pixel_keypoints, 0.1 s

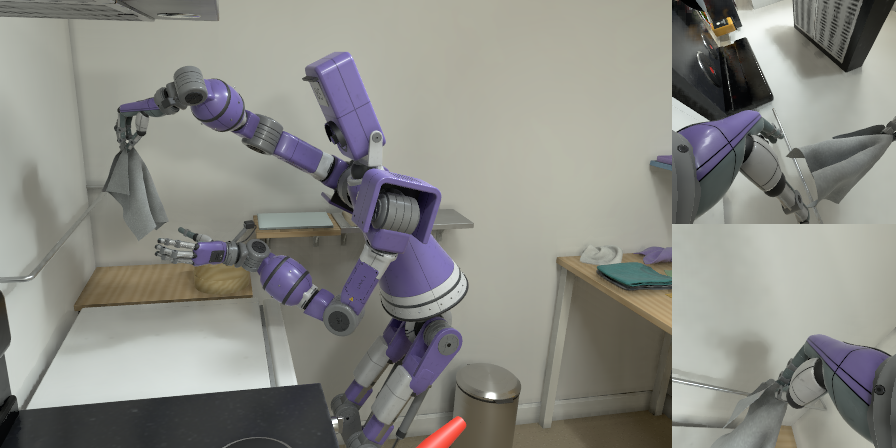R -509 -193 1338, -38 86 34, -90 -43 6, 0, tips 15 39 124, 20 51 126, 9 51 127, -12 46 119. L -417 33 1406, -94 -34 7, 17 -27 95, 96, tips 15 12 123, 21 -104 125, 4 -106 125, -13 -107 122. Base. Camera 724, 2 -96 -29

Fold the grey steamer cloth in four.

R304311500t504532484i499480491m496488493r500500500 L373539503338506499319523504t500499500i500499500m500500500r500501500 B500500500
